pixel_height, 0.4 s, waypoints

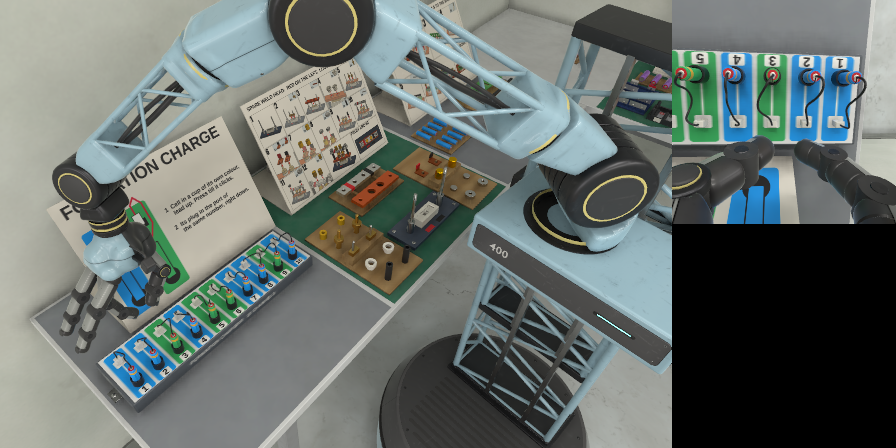R -362 781 576, 6 99 -16, -67 -7 -74, 17, tips 0 -21 176, 30 124 157, 0 19 178, -30 125 157. Base. Camera 915, 0 70 71, 100 -1 0

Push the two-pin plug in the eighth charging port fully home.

R204255143500500499500t500500500i500500500m500501500r500500500 B500500500
